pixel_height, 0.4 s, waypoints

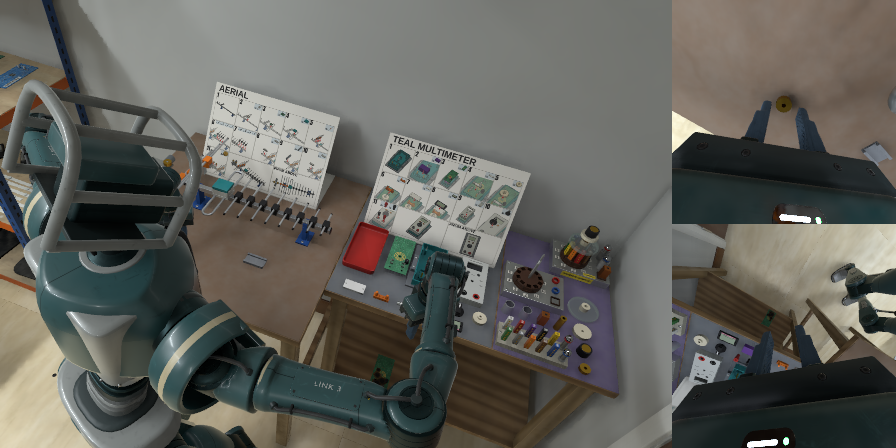R 280 874 561, 0 100 0, -91 0 -41, 32. L -339 1014 899, 0 100 0, 98 0 19, 36. Base. Camera 1056, 8 71 70, 99 -11 0

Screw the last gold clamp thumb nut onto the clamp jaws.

R418329182 L176244017500500500500 B500500500
